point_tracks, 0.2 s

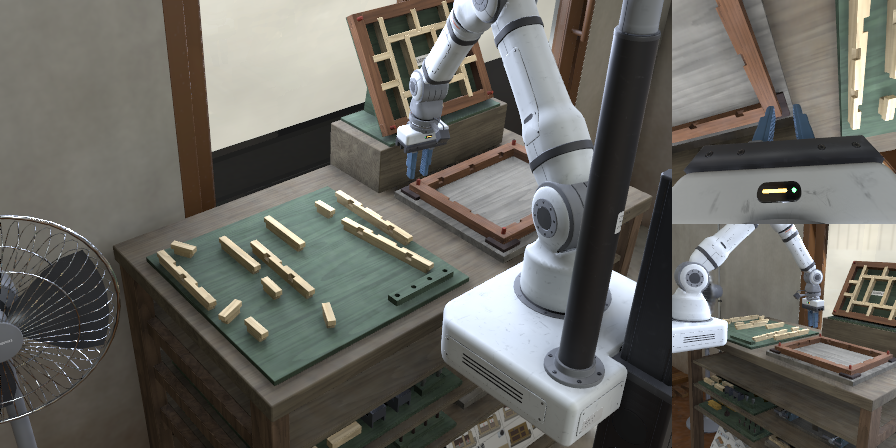R 191 -124 1840, -5 80 60, -89 24 -39, 26. Camera 996, 1 -84 -54
0: (422.5, 125.5, 1.769)
1: (424.7, 168.2, 1.849)
2: (408.2, 172.3, 1.832)

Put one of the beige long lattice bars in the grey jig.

0: (405.6, 132.7, 1.741)
1: (408.8, 176.2, 1.820)
2: (392.8, 181.1, 1.800)
